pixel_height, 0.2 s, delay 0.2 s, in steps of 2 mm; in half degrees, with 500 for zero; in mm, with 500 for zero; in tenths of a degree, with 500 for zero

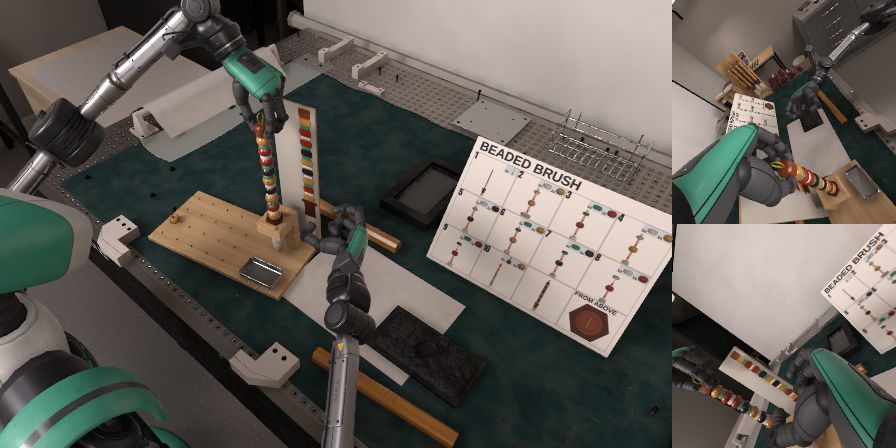R -32 631 633, -66 0 75, 75 0 66, 28, tips 16 17 107, 16 77 108, 6 44 74, -10 40 66, -22 39 60. L -139 531 758, 1 100 0, -87 1 50, 17, tips 15 -31 124, 24 -64 125, 5 -62 125, -10 -43 56, -22 -42 51. Base. Camera 1706, 0 72 70, 100 1 0

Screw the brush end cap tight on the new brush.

R320214538t500500500i500500500m500500499r500500500l500500500 L261127588500511501485t500479492i498511496m500512494r500500500l501500500 B500500500
